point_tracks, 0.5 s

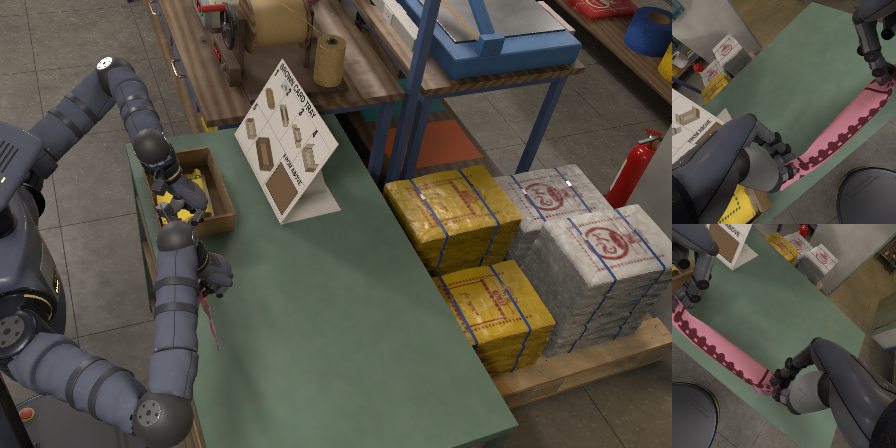R -279 138 1425, -37 68 64, 80 -13 59, 0, tips 15 36 125, 25 49 125, 8 52 125, -10 43 56, -22 42 51. L -345 9 1544, -34 75 57, -91 -12 -39, 1, tips 16 -35 124, 22 -51 126, 5 -51 124, -10 -43 56, -22 -42 51. Base. Camera 2270, 11 -69 -72
0: (215.2, 251.9, 1.348)
1: (196.0, 290.4, 1.419)
2: (204.8, 288.6, 1.431)
3: (0.015, 0.036, 0.125)
4: (0.025, 0.049, 0.125)
5: (0.008, 0.052, 0.125)
6: (-0.010, 0.043, 0.056)
7: (-0.022, 0.042, 0.051)
10: (193.3, 185.6, 1.476)
11: (176.6, 226.6, 1.540)
12: (186.1, 227.8, 1.548)
13: (0.016, -0.035, 0.124)
14: (0.022, -0.051, 0.126)
15: (0.005, -0.051, 0.124)
16: (-0.010, -0.043, 0.056)
17: (-0.022, -0.042, 0.051)
base: (0.000, 0.000, 0.000)

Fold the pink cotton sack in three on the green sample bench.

0: (179.0, 257.4, 1.346)
1: (148.6, 294.8, 1.399)
2: (157.3, 294.5, 1.413)
3: (0.018, 0.062, 0.114)
4: (0.020, 0.037, 0.120)
5: (0.005, 0.042, 0.119)
6: (-0.011, 0.043, 0.056)
10: (159.9, 190.3, 1.471)
11: (132.8, 229.5, 1.519)
12: (141.5, 232.0, 1.529)
13: (0.018, -0.058, 0.115)
14: (0.020, -0.039, 0.120)
15: (0.005, -0.043, 0.120)
16: (-0.010, -0.043, 0.055)
17: (-0.021, -0.041, 0.051)
